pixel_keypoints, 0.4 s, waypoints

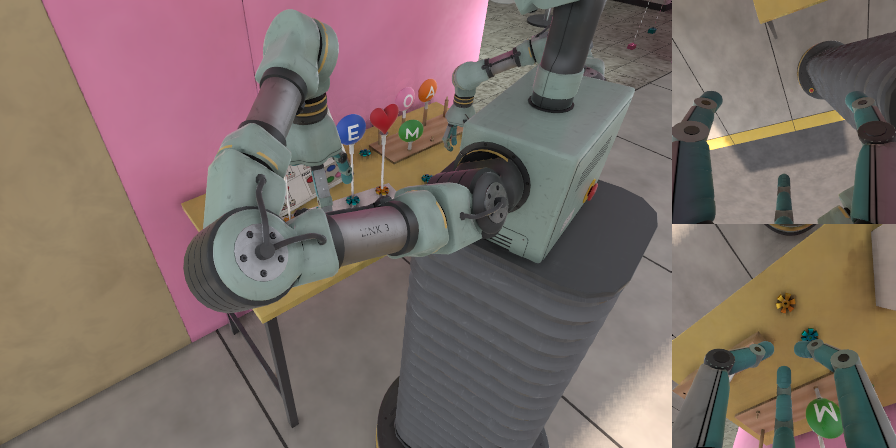R 399 -262 1499, 4 75 66, -88 -29 37, 28, tips 0 -22 146, 19 11 146, -19 11 146. L -36 -37 713, 4 75 66, 65 -52 55, 142, tips 0 82 147, 71 -41 147, -71 -41 147. Base. Camera 988, -4 -75 -66

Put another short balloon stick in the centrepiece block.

R649304541648355540637352537t500500500i500500500m500500500 L471364500 B500500500
